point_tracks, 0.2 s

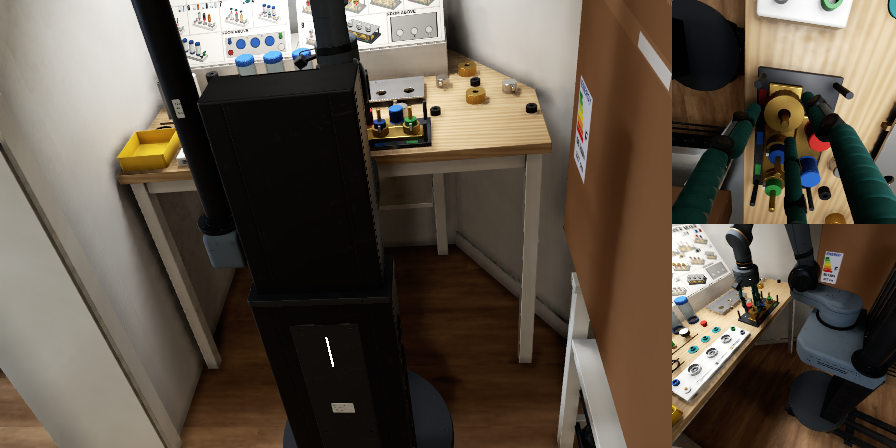R 29 -269 1559, 16 78 60, -68 -35 64, 59. Base. Camera 1632, -15 -78 -60
0: (339.2, 70.1, 1.487)
1: (357.8, 118.9, 1.534)
2: (335.8, 111.1, 1.585)
base: (0.000, 0.000, 0.000)

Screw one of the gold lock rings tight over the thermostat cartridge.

0: (339.1, 70.3, 1.489)
1: (361.5, 115.3, 1.548)
2: (331.4, 115.2, 1.573)
